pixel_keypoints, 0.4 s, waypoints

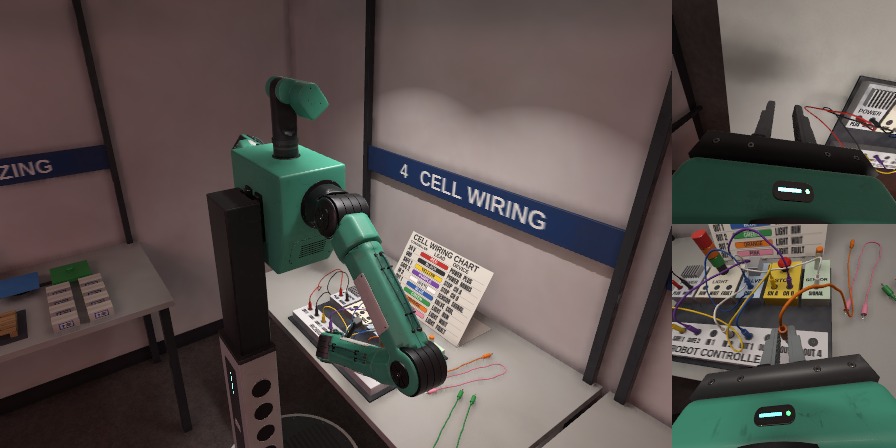R 95 401 1435, 54 25 80, 75 27 -60, 12. L -58 60 2028, 1 91 42, 55 34 -76, 27. Base. Camera 1089, -1 -91 -42

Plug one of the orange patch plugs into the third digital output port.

R510695513527694510531698515 L486482500 B500500500
